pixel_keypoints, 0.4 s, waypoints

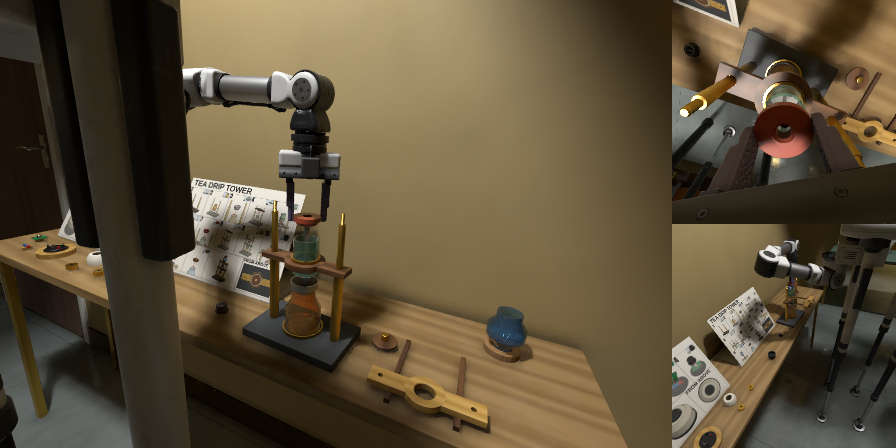R -56 -19 618, -6 96 28, 99 2 16, 53. Base. Camera 432, 6 -96 -28

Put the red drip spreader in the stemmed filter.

R473396501455488502486489498 B500500500
